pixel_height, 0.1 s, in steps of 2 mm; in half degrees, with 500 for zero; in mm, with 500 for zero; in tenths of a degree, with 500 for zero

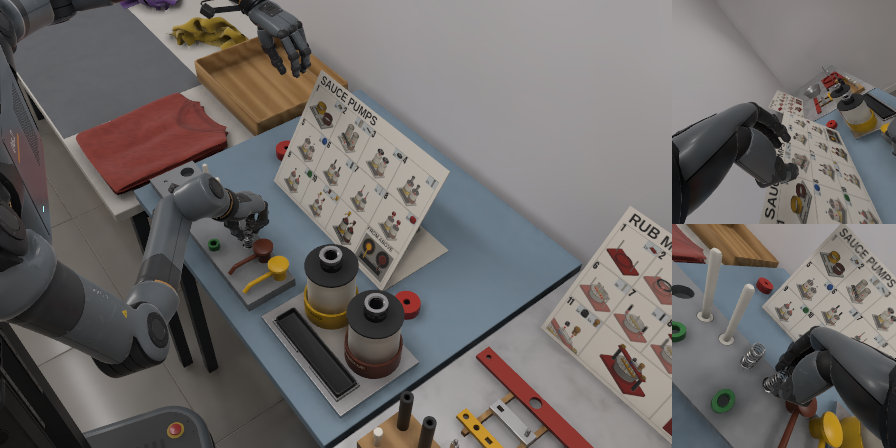R -196 1037 935, 0 100 0, 64 0 77, 16, tips 17 29 124, 25 61 125, 6 62 125, -13 40 66. L -97 764 1136, 28 93 -24, -71 37 60, 34, tips 16 -21 124, 26 -72 125, 6 -72 125, -13 -40 66. Base. Camera 1967, 0 74 68, 100 0 0

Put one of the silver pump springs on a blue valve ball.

R246229465500500500485t501511497i499494498m500496498r500500497 Lt500501500i500499500m500500500r500500500 B500500500
